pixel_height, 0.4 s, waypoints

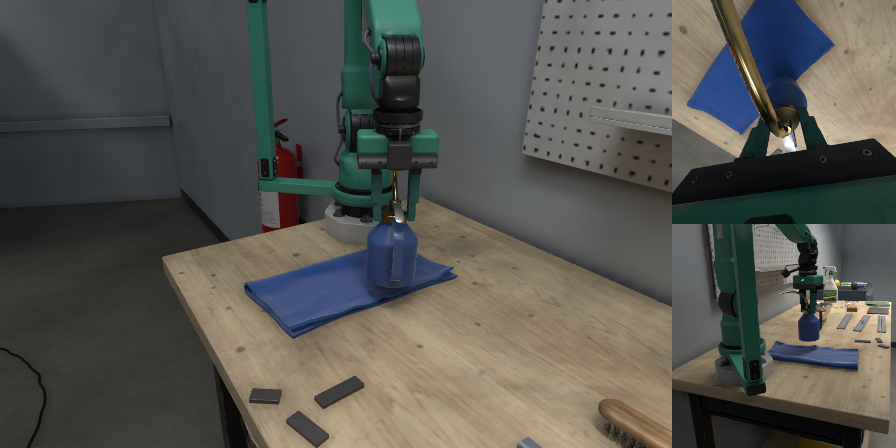R 85 262 664, 0 100 -1, 100 0 -1, 39. Camera 415, 0 39 92, 100 1 0

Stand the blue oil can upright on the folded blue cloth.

R353210135501501500486
